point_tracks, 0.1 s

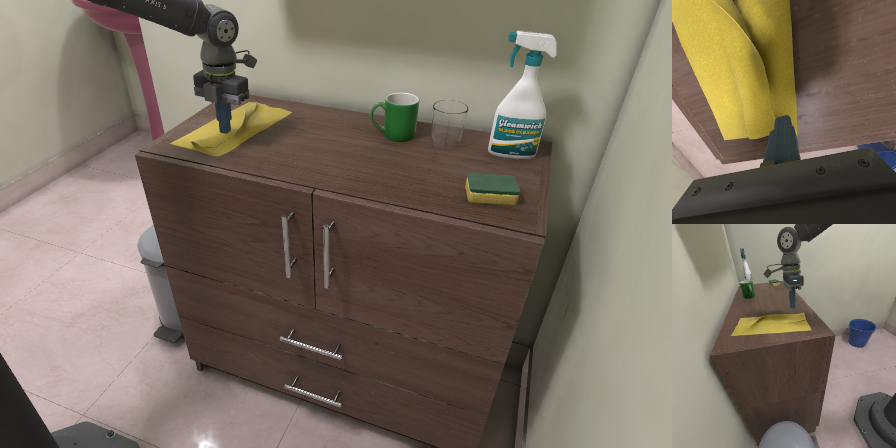R -255 -223 1114, -6 79 61, 93 26 -26, 0. Camera 1042, 0 -81 -59
0: (219.4, 75.0, 1.041)
1: (220.2, 125.1, 1.117)
2: (227.8, 127.0, 1.112)

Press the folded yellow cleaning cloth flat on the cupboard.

0: (219.4, 74.9, 1.041)
1: (220.3, 125.0, 1.117)
2: (227.9, 126.8, 1.112)
